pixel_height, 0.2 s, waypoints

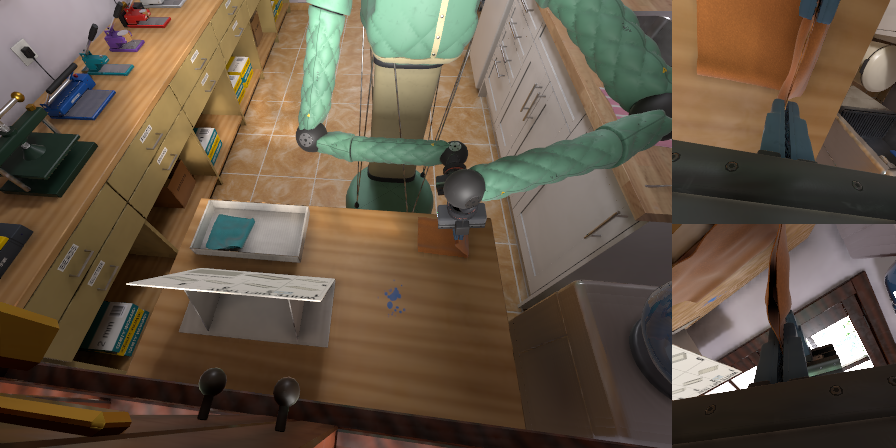R 321 777 517, -11 10 -99, 93 -35 -14, 2. L 302 765 427, 21 98 -2, 97 -21 -12, 2. Base. Camera 868, -4 85 53, 100 5 0

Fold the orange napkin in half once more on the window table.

R441213066495505452498 L440237078496500473498 B500501500
